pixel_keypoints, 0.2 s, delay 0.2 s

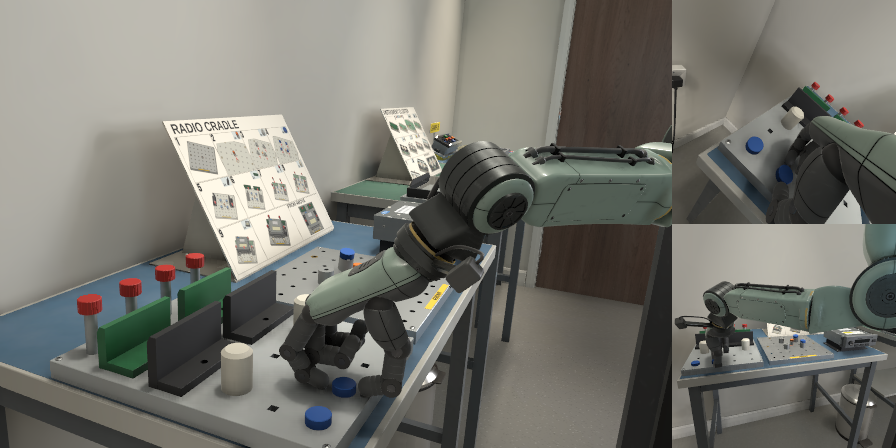R 8 180 585, -5 97 24, -97 -10 23, 17, tips 22 31 129, 23 81 130, 8 53 90, -13 49 80. Base. Camera 1157, 5 -97 -24

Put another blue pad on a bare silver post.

R512593501520753502493746499t500503500i500494500m500500500r500499499 B500500500
